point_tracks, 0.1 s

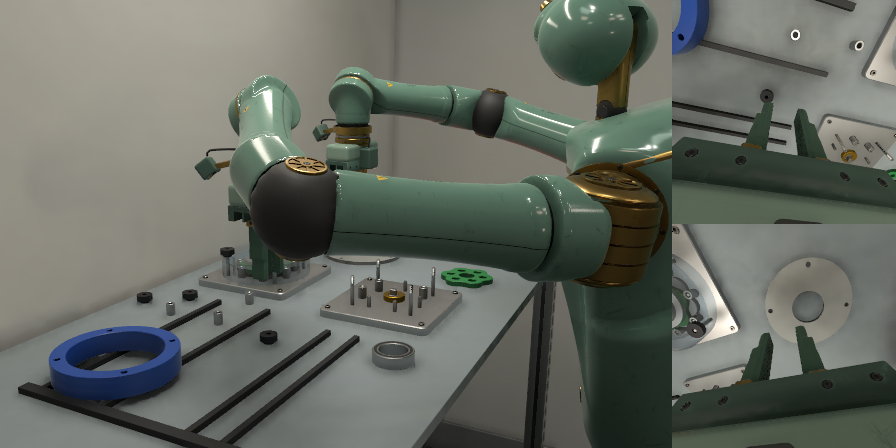R 30 -31 1290, 0 97 24, 54 -20 82, 30. L -92 58 941, 0 97 23, 46 -21 86, 28. Base. Camera 1195, 0 -97 -24
0: (351.7, 141.9, 1.261)
1: (344.3, 208.8, 1.269)
2: (358.1, 204.0, 1.310)
10: (265.2, 178.6, 0.913)
11: (276.6, 261.4, 0.962)
12: (257.3, 270.6, 0.920)
base: (0.000, 0.000, 0.000)

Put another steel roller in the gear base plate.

0: (351.4, 142.1, 1.262)
1: (344.1, 209.0, 1.270)
2: (357.9, 204.2, 1.310)
10: (265.0, 178.9, 0.913)
11: (276.4, 261.7, 0.962)
12: (257.1, 270.9, 0.920)
base: (0.011, 0.000, 0.000)
